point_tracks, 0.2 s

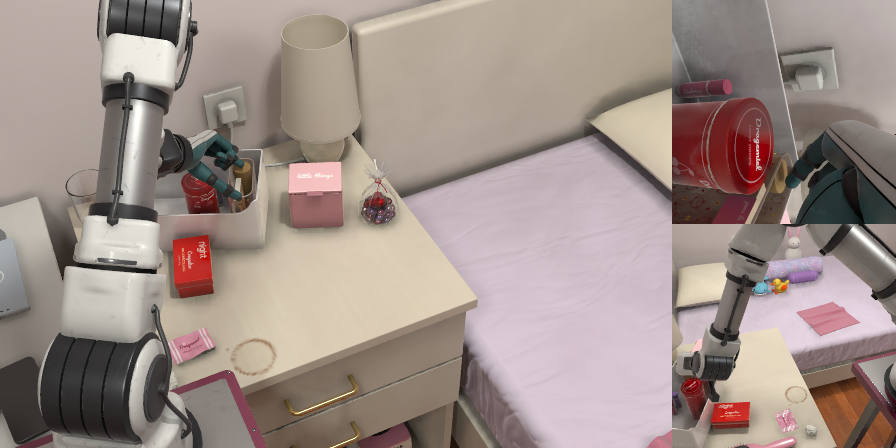R -179 -84 1570, 74 48 47, -4 -67 74, 52, tips 16 1 125, 15 93 126, 6 43 70, -10 40 63. Camera 1823, -4 -73 -68
0: (180.8, 141.8, 1.514)
1: (234.7, 189.4, 1.544)
2: (236.5, 164.3, 1.597)
3: (0.016, 0.001, 0.125)
4: (0.015, 0.093, 0.126)
5: (0.006, 0.043, 0.070)
6: (-0.010, 0.040, 0.063)

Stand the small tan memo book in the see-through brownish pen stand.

0: (180.2, 139.9, 1.511)
1: (234.1, 187.6, 1.541)
2: (236.0, 162.6, 1.594)
5: (0.006, 0.043, 0.073)
6: (-0.010, 0.040, 0.064)
